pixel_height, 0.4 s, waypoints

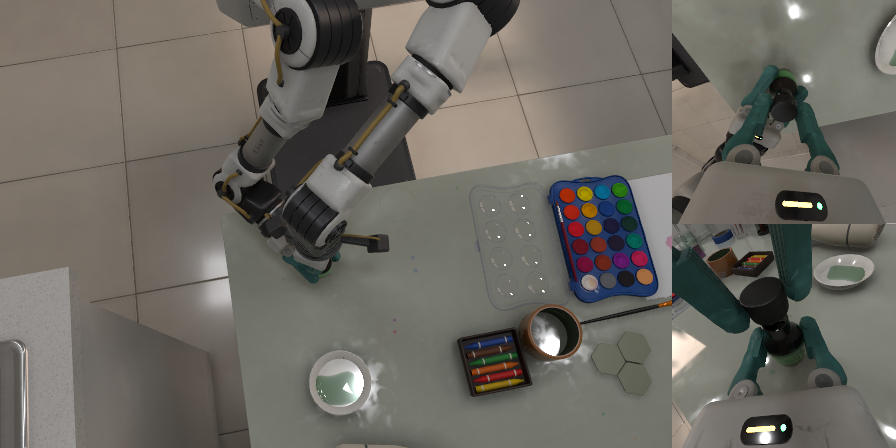R -23 884 220, 69 30 -65, -68 -1 -73, 35. L -24 826 221, 0 100 0, -38 0 -93, 26. Camera 938, 0 95 31, 100 0 0

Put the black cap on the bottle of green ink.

R321264054500500500489 L319254110500500500486
